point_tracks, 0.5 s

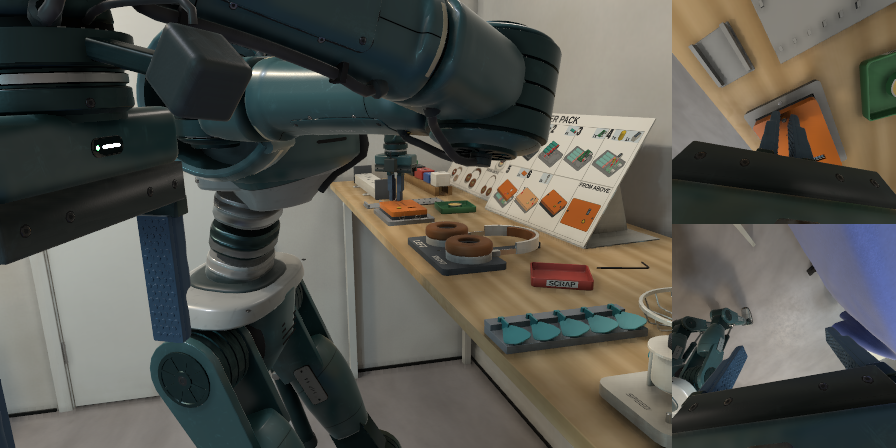R -113 70 251, 4 97 24, -28 25 -93, 110. L 172 -79 1523, 4 97 24, 87 9 -49, 13. Base. Camera 1200, -4 -97 -24
0: (53.5, 113.8, 0.222)
1: (174.0, 315.5, 0.312)
2: (-27.4, 462.9, 0.191)
10: (394.6, 153.7, 1.494)
11: (400.3, 195.8, 1.515)
12: (389.7, 195.1, 1.531)
base: (0.000, 0.000, 0.000)

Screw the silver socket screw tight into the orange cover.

0: (53.6, 113.3, 0.222)
1: (174.0, 315.2, 0.312)
2: (-27.3, 462.4, 0.191)
10: (394.7, 153.6, 1.494)
11: (399.9, 195.8, 1.516)
12: (390.2, 195.1, 1.531)
